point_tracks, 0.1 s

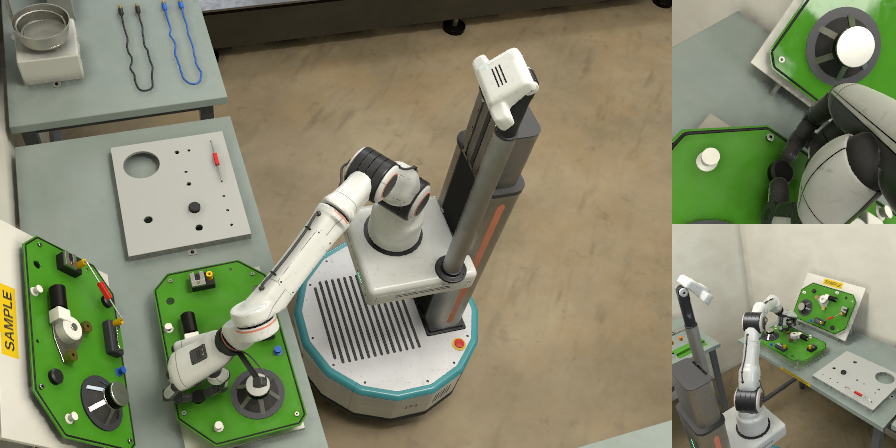R -310 385 1640, -10 59 80, -95 18 -25, 13, tips 25 42 155, 25 87 158, 9 64 89, -15 61 79, -31 59 72. Base. Camera 1601, 9 -59 -80
0: (193.3, 371.9, 1.544)
1: (203.5, 393.3, 1.644)
2: (189.0, 396.7, 1.636)
3: (0.025, 0.042, 0.155)
4: (0.025, 0.087, 0.158)
5: (0.009, 0.064, 0.089)
6: (-0.015, 0.061, 0.079)
7: (-0.031, 0.059, 0.072)
base: (0.000, 0.000, 0.000)

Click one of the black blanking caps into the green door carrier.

0: (193.4, 372.1, 1.545)
1: (203.2, 393.5, 1.644)
2: (190.4, 396.6, 1.637)
3: (0.025, 0.041, 0.155)
4: (0.025, 0.086, 0.158)
6: (-0.014, 0.061, 0.080)
